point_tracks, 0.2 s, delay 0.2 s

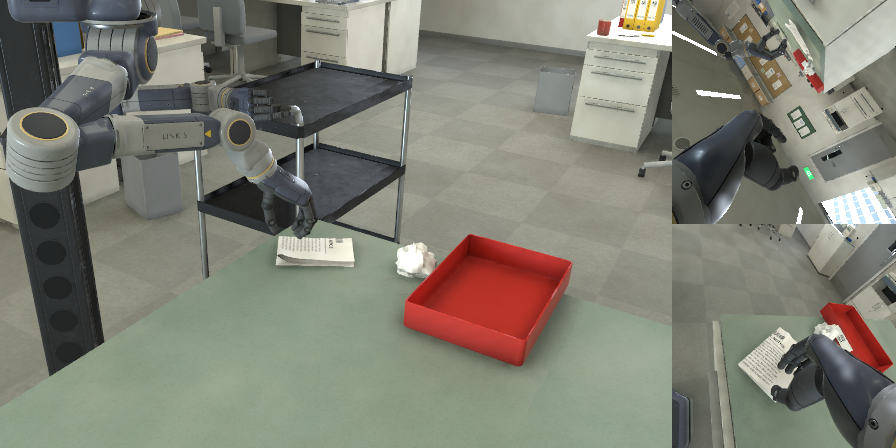R -95 5 1261, -11 85 51, 96 -5 29, 26, tips 15 26 124, 21 67 126, 4 68 125, -13 68 121, -27 70 109. L -123 -271 1600, 100 0 6, -6 -36 93, 26, tips 15 -19 124, 15 -75 125, 6 -44 74, -10 -40 66, -21 -39 59. Camera 629, 3 -90 -44
0: (289.7, 169.2, 1.200)
1: (272.8, 226.3, 1.254)
2: (296.7, 225.1, 1.268)
3: (0.015, 0.026, 0.124)
4: (0.021, 0.067, 0.126)
5: (0.004, 0.068, 0.125)
6: (-0.013, 0.068, 0.121)
7: (-0.027, 0.070, 0.109)
10: (233.9, 110.2, 1.593)
11: (284.2, 108.6, 1.622)
12: (283.9, 112.5, 1.579)
13: (0.015, -0.019, 0.124)
14: (0.015, -0.075, 0.125)
15: (0.006, -0.044, 0.074)
16: (-0.010, -0.040, 0.066)
17: (-0.021, -0.039, 0.059)

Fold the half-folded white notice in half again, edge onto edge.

0: (272.6, 179.5, 1.208)
1: (256.0, 234.0, 1.267)
2: (280.5, 235.3, 1.273)
4: (0.021, 0.067, 0.125)
5: (0.004, 0.068, 0.126)
10: (233.8, 110.2, 1.594)
11: (284.1, 108.5, 1.622)
12: (283.8, 112.5, 1.579)
15: (0.006, -0.044, 0.073)
17: (-0.022, -0.040, 0.058)
